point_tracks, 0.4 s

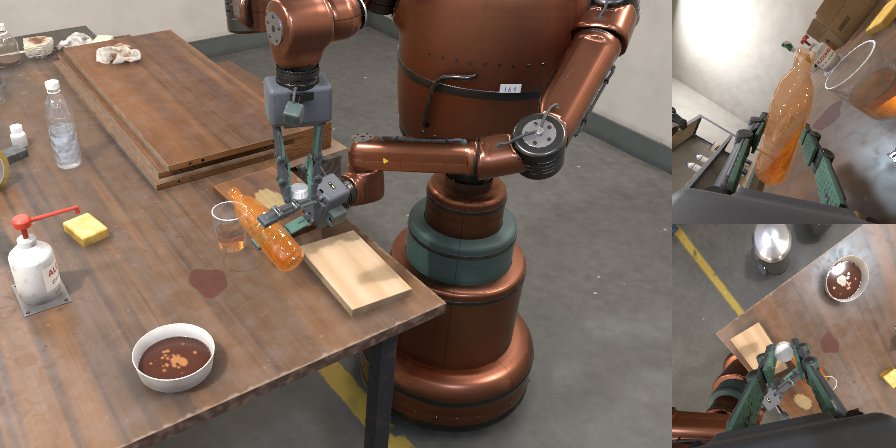R -59 -59 1145, -2 83 55, -97 12 -21, 28. L -131 11 1346, -73 37 -57, -25 63 73, 54. Camera 857, 2 -83 -56
0: (297.2, 118.0, 1.078)
1: (312.7, 184.5, 1.150)
2: (283.6, 187.7, 1.140)
10: (313.0, 206.2, 1.414)
11: (262.0, 240.8, 1.373)
12: (269.2, 216.2, 1.318)

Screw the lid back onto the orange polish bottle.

0: (297.3, 117.9, 1.078)
1: (310.2, 184.7, 1.149)
2: (286.3, 187.3, 1.140)
10: (314.7, 205.9, 1.409)
11: (262.8, 237.5, 1.365)
12: (271.7, 218.8, 1.315)
